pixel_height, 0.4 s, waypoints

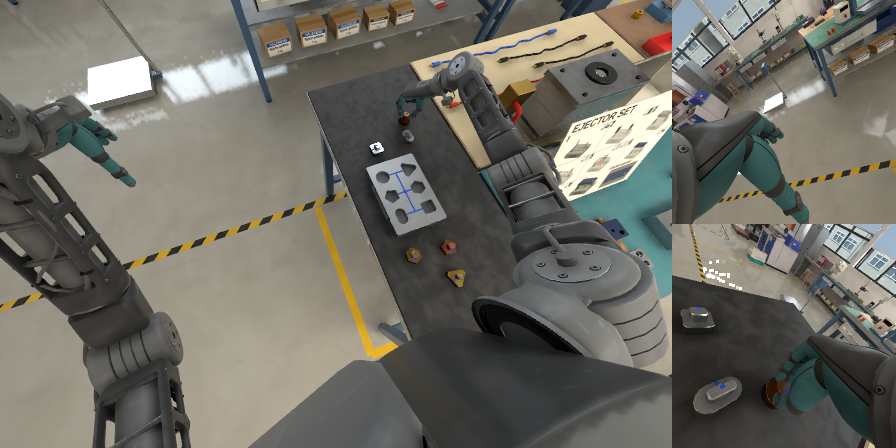R 257 650 634, 0 100 0, -87 0 50, 16, tips 15 31 124, 23 61 125, 6 62 125, -10 43 56. L -408 358 247, 0 100 0, 59 0 -81, 96, tips 15 12 123, 21 -106 124, 4 -106 125, -13 -107 122. Base. Camera 685, 0 95 31, 100 0 0

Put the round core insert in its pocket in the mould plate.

R407111048500500500485t500508498i499496499m500497499r500500500 L116157328 B500500500
